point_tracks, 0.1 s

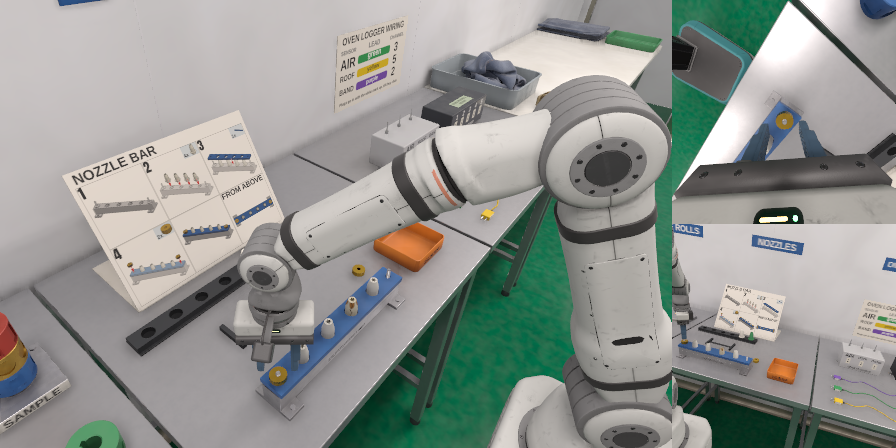R -92 218 700, -4 79 62, -100 -1 -6, 42. Base. Camera 716, 4 -79 -61
0: (273.7, 310.3, 0.626)
1: (296.5, 360.4, 0.702)
2: (257.1, 360.7, 0.698)
base: (0.000, 0.000, 0.000)

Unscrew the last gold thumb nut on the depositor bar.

0: (274.2, 318.1, 0.638)
1: (296.6, 366.6, 0.714)
2: (257.9, 367.0, 0.711)
